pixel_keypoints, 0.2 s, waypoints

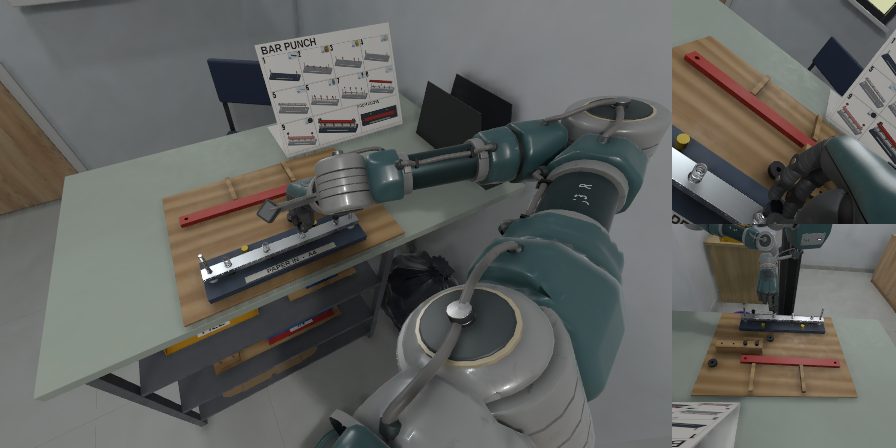R -67 1 598, -8 63 78, -47 -71 53, 2, tips 16 39 123, 24 62 126, 6 50 124, -10 43 56, -22 42 51. Base. Camera 1348, 0 -65 -76

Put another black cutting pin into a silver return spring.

R465436505468505507465496502t501507498i498490497m500503501r500499500l501499500
